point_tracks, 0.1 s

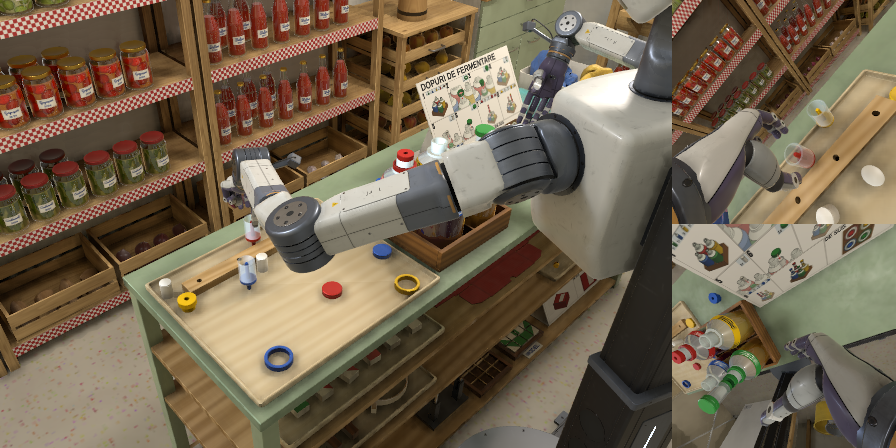R 487 -300 1541, -48 76 -44, -2 50 87, 96, tips 15 -12 123, 21 106 124, 4 106 125, -13 107 122, -28 104 102. L -205 -28 1444, -1 80 60, 42 55 -72, 65, tips 15 -7 124, 24 -86 125, 6 -87 125, -10 -41 66, -21 -39 60. Base. Camera 963, 0 -80 -61
0: (543.0, 73.9, 1.594)
1: (534.3, 88.8, 1.490)
2: (521.0, 119.4, 1.591)
3: (0.015, -0.012, 0.123)
4: (0.021, 0.106, 0.124)
5: (0.004, 0.106, 0.125)
6: (-0.013, 0.107, 0.122)
7: (-0.028, 0.104, 0.102)
10: (244.4, 168.2, 1.372)
11: (254.3, 221.0, 1.414)
12: (243.0, 201.9, 1.475)
13: (0.015, -0.007, 0.124)
14: (0.024, -0.086, 0.125)
15: (0.006, -0.087, 0.125)
16: (-0.010, -0.041, 0.066)
17: (-0.021, -0.039, 0.060)
base: (0.000, 0.000, 0.000)

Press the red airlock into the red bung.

0: (543.0, 73.9, 1.594)
1: (534.2, 88.9, 1.491)
2: (521.0, 119.4, 1.591)
10: (245.2, 174.5, 1.382)
11: (255.1, 226.8, 1.424)
12: (243.8, 207.6, 1.485)
17: (-0.021, -0.039, 0.059)
